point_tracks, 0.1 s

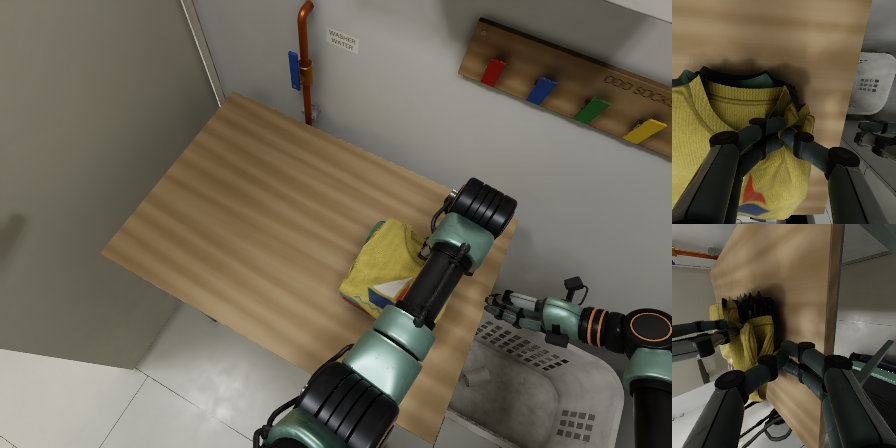R 296 147 751, -70 -9 71, 53 59 60, 0, tips 0 -3 145, 12 5 146, -12 5 146. L 201 77 756, 2 41 91, 88 43 -21, 0, tips 0 5 142, 12 -7 144, -12 -7 145. Base. Camera 1608, 2 -40 -91
0: (564.1, 318.7, 0.666)
1: (491.8, 299.2, 0.745)
2: (495.0, 304.3, 0.757)
3: (0.000, -0.003, 0.145)
4: (0.012, 0.005, 0.146)
5: (-0.012, 0.005, 0.146)
10: (458.0, 240.7, 0.647)
11: (446.5, 266.5, 0.754)
12: (436.6, 261.7, 0.758)
13: (0.000, 0.005, 0.142)
14: (0.012, -0.007, 0.144)
15: (-0.012, -0.007, 0.145)
base: (0.000, 0.000, 0.000)

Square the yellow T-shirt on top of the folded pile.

0: (560.0, 317.6, 0.669)
1: (488.7, 298.4, 0.749)
2: (492.0, 303.5, 0.761)
3: (0.000, -0.003, 0.144)
4: (0.012, 0.004, 0.146)
5: (-0.012, 0.004, 0.146)
10: (453.5, 236.4, 0.641)
11: (446.0, 264.6, 0.747)
12: (435.9, 260.0, 0.752)
13: (0.000, -0.015, 0.129)
14: (0.012, 0.010, 0.135)
15: (-0.012, 0.010, 0.136)
